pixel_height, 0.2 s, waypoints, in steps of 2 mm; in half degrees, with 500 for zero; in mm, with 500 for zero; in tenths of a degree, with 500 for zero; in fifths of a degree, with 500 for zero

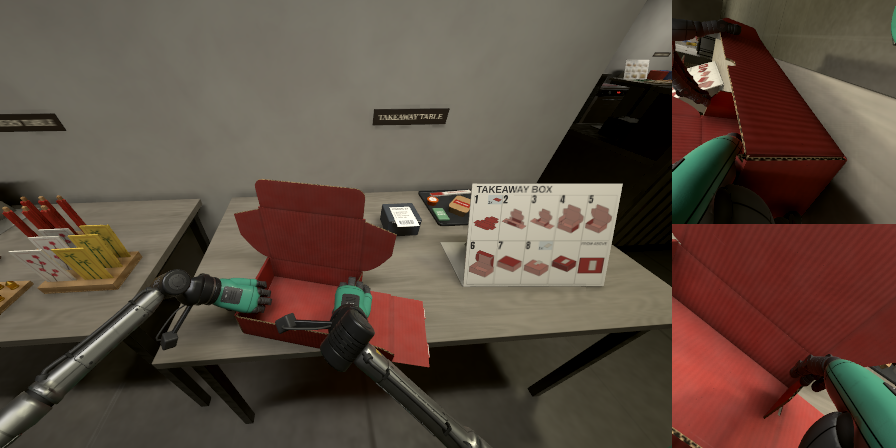R 22 515 295, 2 99 16, 13 -16 98, 96, tips 15 -23 117, 21 116 118, 4 116 119, -12 117 116, -28 114 95. L -210 564 358, 6 85 52, -99 -4 17, 9, tips 15 -35 123, 21 -59 125, 4 -59 124, -12 -58 121, -28 -57 109. Base. Head -5 35. Camera 1368, 0 63 78, 100 -1 0

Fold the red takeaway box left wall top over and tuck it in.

R343317423497500500500t500500501i500499500m500497503r500499500l500499501 L255300405486502499496t501497500i499502500m500500501r500500500l500500500 B500500500 E501500
